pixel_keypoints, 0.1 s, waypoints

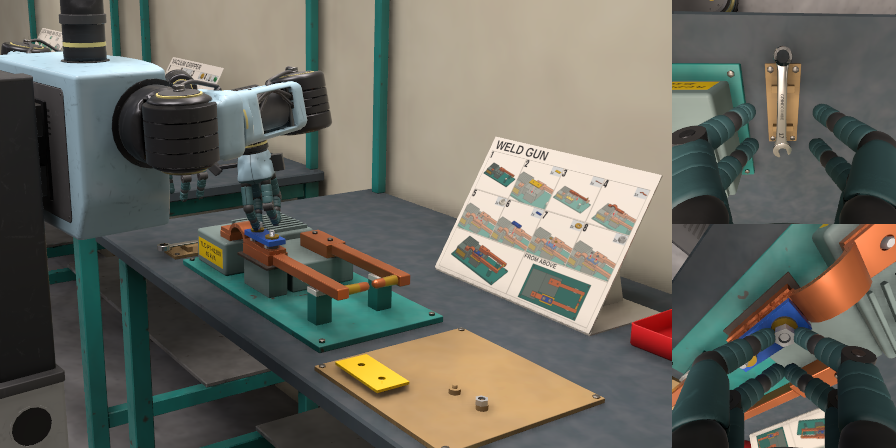R -132 -8 1775, 16 95 25, 11 -27 96, 13, tips 19 -14 130, 19 15 131, -19 7 128, -19 -7 128. L -322 -72 2002, 0 95 31, -54 -26 80, 49, tips 19 33 131, 19 -32 131, -19 -32 131, -19 33 131. Base. Camera 611, 1 -96 -27

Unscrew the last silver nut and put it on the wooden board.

R418401501420498495434492494t500498500i500502500m500502500r500498500 L346366500344443499355453501t500500500i500500500m500500500r500500500 B501500500
